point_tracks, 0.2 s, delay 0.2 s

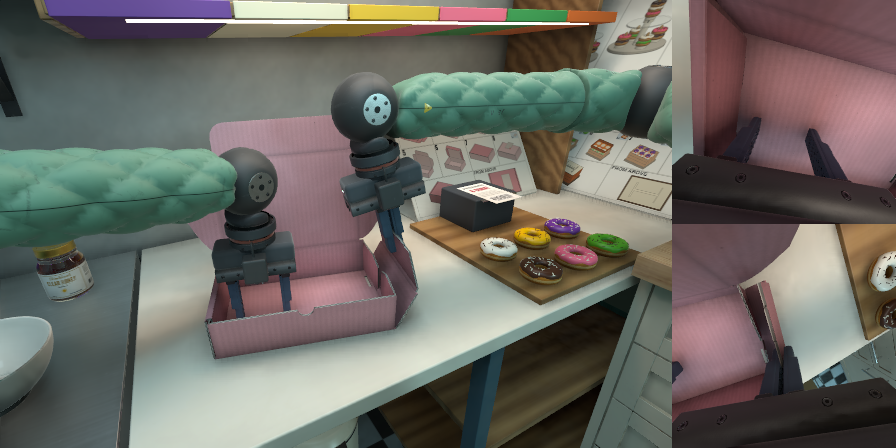R 91 28 552, 26 87 42, 95 -31 6, 2. L -112 134 548, 4 91 41, 98 -12 17, 59. Base. Camera 354, -4 -91 -40
0: (377.3, 169.7, 0.501)
1: (386.8, 243.4, 0.551)
2: (400.1, 238.9, 0.552)
10: (252.2, 240.3, 0.500)
11: (288.4, 305.2, 0.555)
12: (236.7, 313.3, 0.542)
base: (0.000, 0.000, 0.000)

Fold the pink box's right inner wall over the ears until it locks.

0: (368.3, 169.6, 0.498)
1: (381.2, 243.0, 0.549)
2: (393.4, 238.5, 0.549)
10: (253.4, 248.4, 0.505)
11: (289.2, 311.9, 0.560)
12: (238.0, 320.2, 0.547)
